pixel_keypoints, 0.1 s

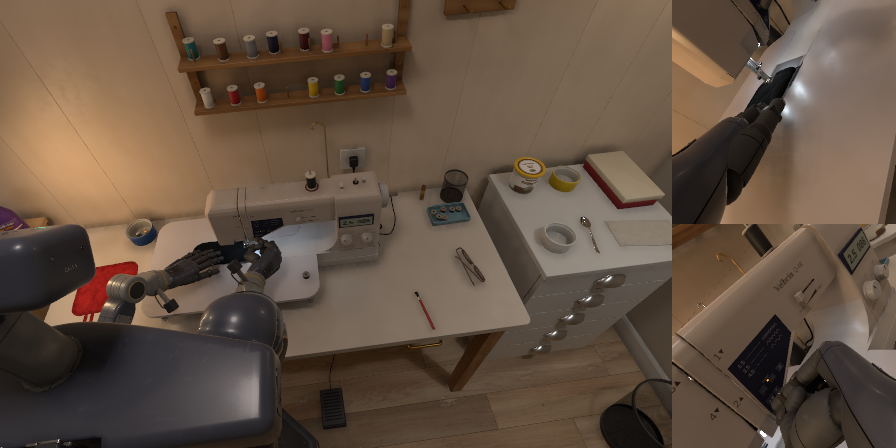R -223 48 1060, -45 -49 74, 88 -39 28, 0, tips 21 44 80, 17 47 124, 6 43 74, -10 40 66, -22 38 60. L -408 182 1108, 8 50 86, -56 74 -38, 30, tips 56 -104 74, 27 -144 97, 4 -154 102, -18 -145 98, -40 -123 85. Base. Camera 1749, -4 -64 -77

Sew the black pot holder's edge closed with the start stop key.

R435559500t500500500i500501501m500500500r500500500l500500500 L346565504358597504368582501t500500500i500500500m500505504r500500500l500500500 B500500500
